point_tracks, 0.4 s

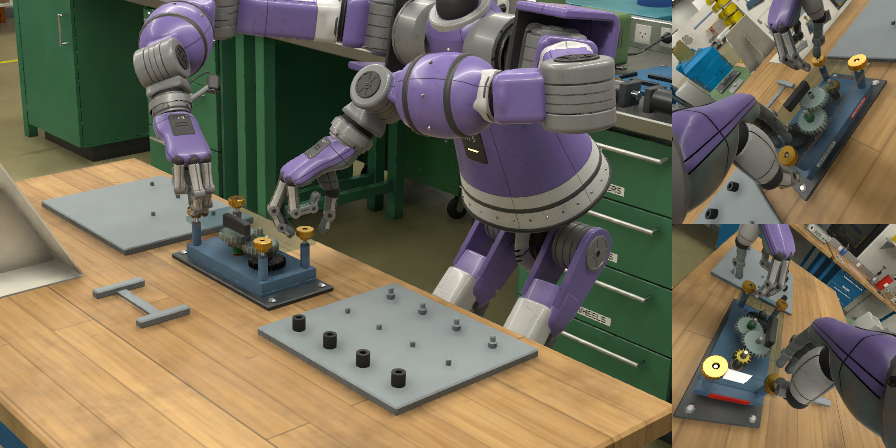R -217 -32 1713, -2 94 34, 41 31 -86, 16, tips 16 40 120, 23 70 126, 7 70 125, -10 40 65. L -43 2 1638, -1 94 34, 97 -7 23, 37, tips 15 -21 125, 24 -72 125, 6 -73 125, -10 -40 66. Base. Camera 662, 1 -94 -34
0: (191.5, 125.7, 1.672)
1: (189.9, 198.4, 1.728)
2: (196.9, 205.4, 1.697)
3: (0.016, 0.040, 0.120)
4: (0.023, 0.070, 0.126)
5: (0.007, 0.070, 0.125)
6: (-0.010, 0.040, 0.065)
10: (305.7, 145.2, 1.598)
11: (324.2, 222.9, 1.645)
12: (286.3, 225.6, 1.632)
13: (0.015, -0.021, 0.125)
14: (0.024, -0.072, 0.125)
15: (0.006, -0.073, 0.125)
16: (-0.010, -0.040, 0.066)
base: (0.000, 0.000, 0.000)

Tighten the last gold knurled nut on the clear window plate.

0: (190.0, 130.7, 1.679)
1: (187.0, 203.1, 1.734)
2: (198.0, 209.6, 1.706)
3: (0.015, 0.033, 0.124)
4: (0.024, 0.061, 0.126)
5: (0.006, 0.062, 0.125)
6: (-0.010, 0.040, 0.066)
10: (304.9, 145.2, 1.598)
11: (323.5, 222.9, 1.645)
12: (285.7, 225.6, 1.632)
14: (0.024, -0.073, 0.125)
16: (-0.010, -0.040, 0.065)
